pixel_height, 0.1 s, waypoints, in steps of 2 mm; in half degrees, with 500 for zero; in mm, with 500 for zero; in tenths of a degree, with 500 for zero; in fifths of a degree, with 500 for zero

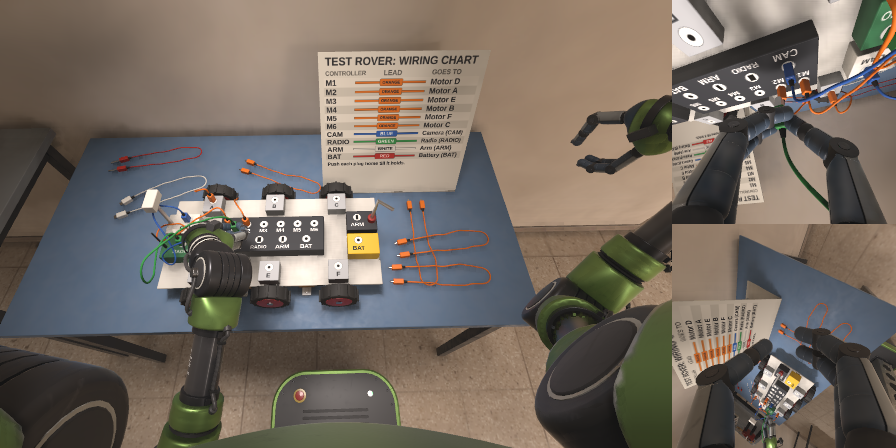R 489 480 443, -25 89 38, 42 45 -79, 24, tips 0 -22 145, 12 20 147, -12 20 146. L -240 644 358, 4 75 66, -94 -20 29, 0, tips 0 9 144, 12 1 143, -12 -14 148. Base. Head -1 60. Camera 1647, 0 87 50, 100 0 0

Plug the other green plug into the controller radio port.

R584149583499500500501t500500500i500500500m500500500 L249234483496513501501t500483491i500506497m500521491 B500500500 E499500
